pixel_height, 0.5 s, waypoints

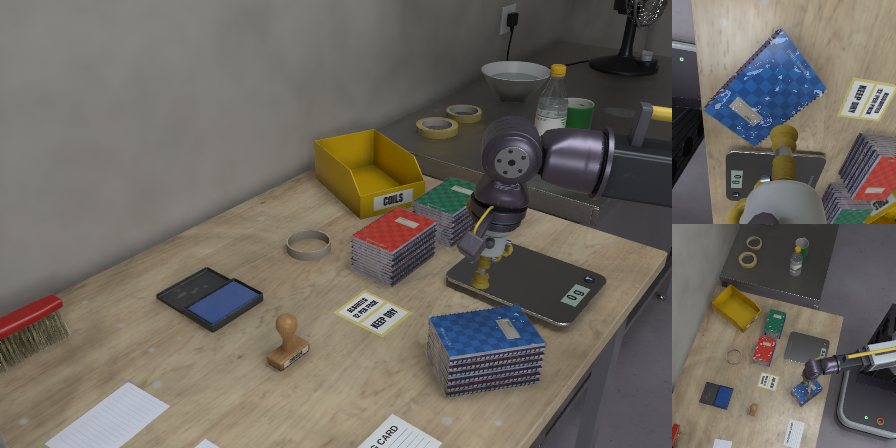R 181 499 718, -10 99 2, -95 -10 28, 40. Camera 636, -1 49 87, 100 2 0

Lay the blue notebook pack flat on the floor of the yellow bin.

R486311100497500489500
